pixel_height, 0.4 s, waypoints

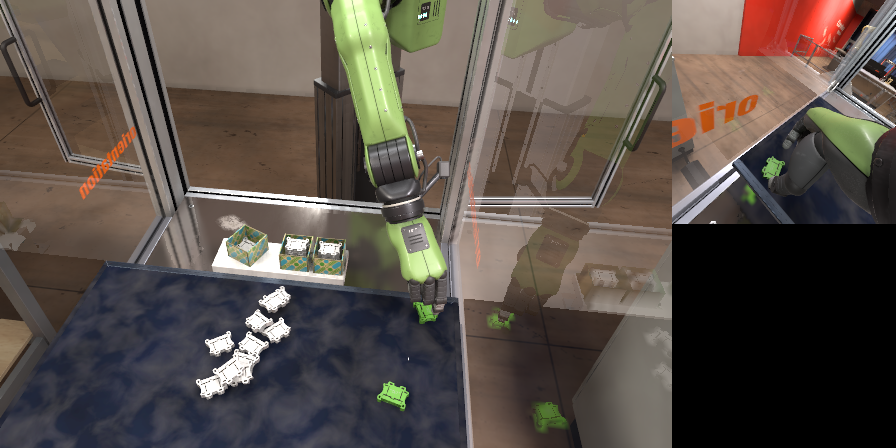R 152 616 522, 15 99 4, 22 0 -98, 31, tips 15 15 124, 15 78 125, 6 44 74, -10 40 66. Camera 758, 0 67 75, 100 0 0

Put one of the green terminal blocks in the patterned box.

R425306106500500500501t500500500i500500500m500500500r500500500
